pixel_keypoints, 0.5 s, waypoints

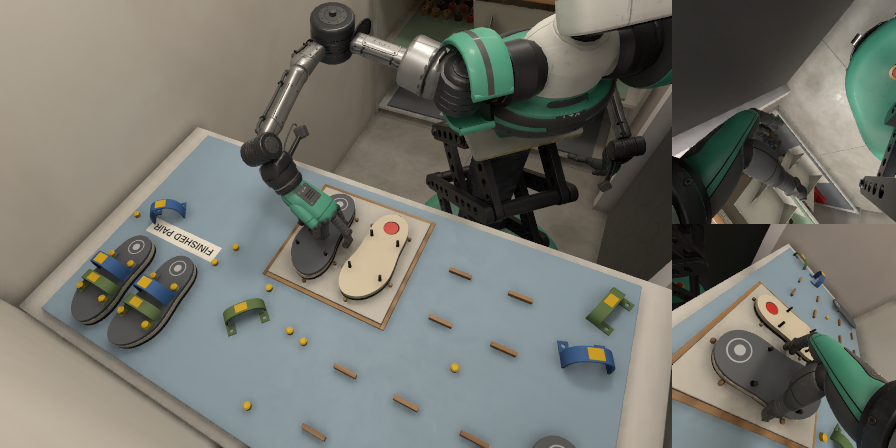R -25 14 863, 6 62 78, 87 35 -35, 96, tips 15 -9 124, 23 103 125, 7 103 126, -10 39 64, -21 39 59. L 761 -184 1254, -30 -21 93, -87 -33 -36, 96, tips 15 12 123, 21 -106 124, 4 -106 125, -13 -107 122, -28 -104 102. Base. Camera 1596, -10 -57 -81

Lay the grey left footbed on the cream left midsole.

R480440478462487480510516479t500500500i500500500m500500500r500501501l500500500 L783414499733398500758420499 B500500500
